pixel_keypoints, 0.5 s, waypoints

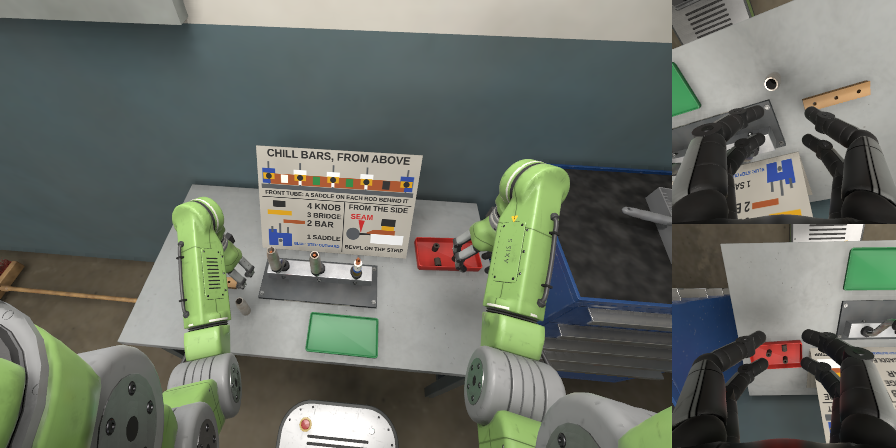R 317 85 703, 0 57 82, -100 -7 5, 39, tips 18 -27 146, 18 28 146, -18 28 147, -18 -27 146. L -273 136 822, 0 58 82, -92 -33 23, 44, tips 19 30 146, 18 -30 147, -18 -31 147, -18 31 147. Base. Head 5 55. Camera 1666, 0 -57 -82

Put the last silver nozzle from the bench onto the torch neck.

R660511500652556500622553500t500501500i500500500m500500500r500500500 L390572536390599525415602539t500501500i500499500m500499500r500500500 B500500500 E500500
